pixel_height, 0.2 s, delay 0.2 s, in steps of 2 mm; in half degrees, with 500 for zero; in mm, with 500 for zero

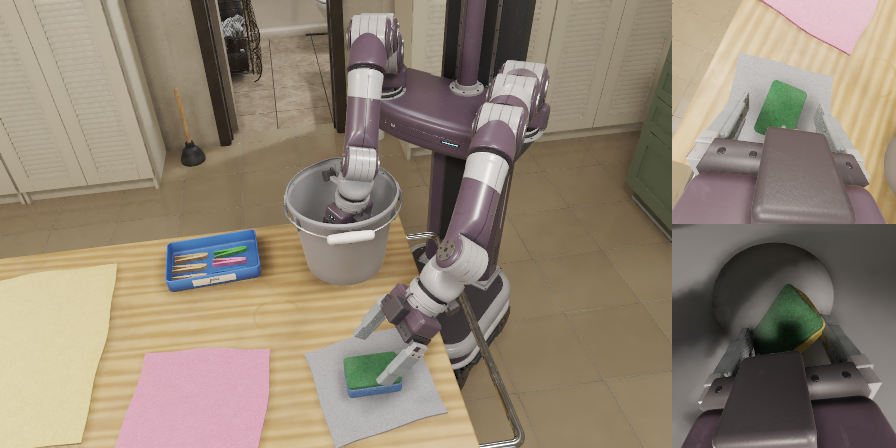R -32 821 930, -21 98 6, -72 -11 -69, 94. L 25 782 603, -63 74 -23, -34 0 94, 94. Camera 1658, -3 63 77, 100 5 0

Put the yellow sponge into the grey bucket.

R340248415493533500500
